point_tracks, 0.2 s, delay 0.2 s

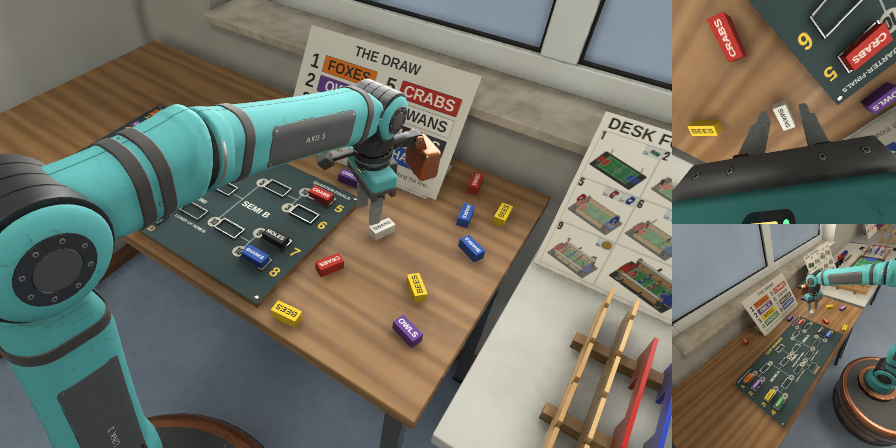R 63 -28 988, -1 70 71, -39 -66 64, 42. Camera 1556, 0 -70 -71
0: (371.2, 159.7, 0.903)
1: (374.6, 219.0, 0.968)
2: (360.9, 198.6, 1.008)

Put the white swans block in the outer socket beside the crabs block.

0: (386.4, 165.5, 0.921)
1: (391.6, 222.4, 0.988)
2: (372.9, 204.1, 1.024)
